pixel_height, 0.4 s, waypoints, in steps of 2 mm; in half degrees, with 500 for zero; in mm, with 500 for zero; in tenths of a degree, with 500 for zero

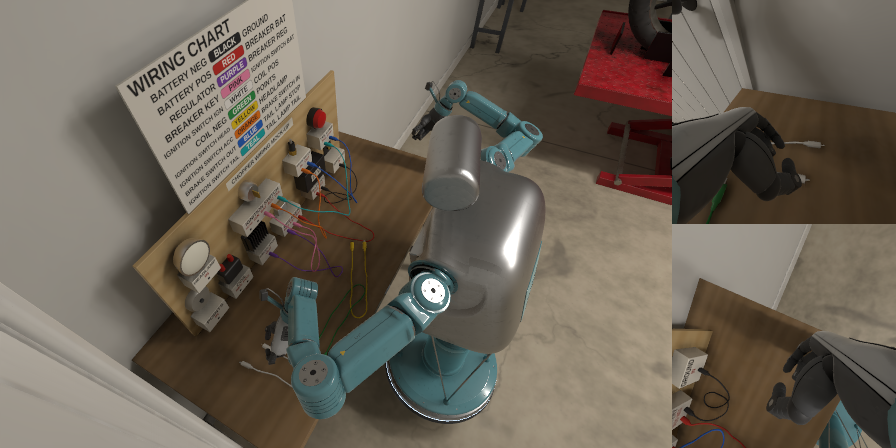R 228 961 1174, -78 41 -48, 17 87 47, 10, tips 17 29 107, 18 65 108, 7 43 74. L -263 1051 415, -58 79 19, -7 -28 96, 10, tips 18 -29 106, 17 -65 108, 6 -44 74. Base. Camera 1927, -5 78 62, 100 6 0

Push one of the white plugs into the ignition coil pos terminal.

R411136483500500500501t501500500i500500500m500500499 L268345423477550504499t500501500i500500500m500500499 B500500500
